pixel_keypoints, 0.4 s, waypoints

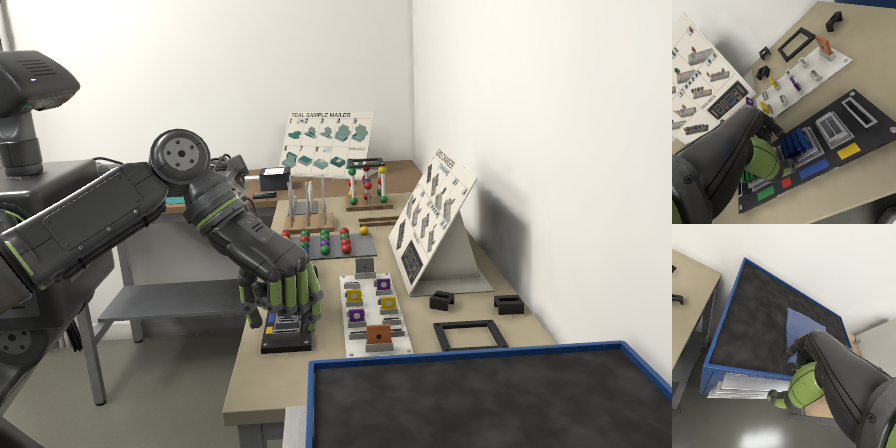R -65 117 719, 6 95 30, 94 4 -33, 36, tips 15 12 124, 15 81 125, 7 44 74, -10 40 66, -21 39 60. L -101 155 1260, 6 95 29, -100 7 -2, 17, tips 16 -24 124, 16 -68 125, 7 -45 63, -10 -43 56, -22 -42 51. Base. Camera 558, -6 -95 -29

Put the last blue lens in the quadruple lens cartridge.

R436501500424639501469646499t500500500i500500500m500500499r500500500l500500500 L448515495442596495463594496t499505500i499492500m499501509r500502505l501503507 B500500500
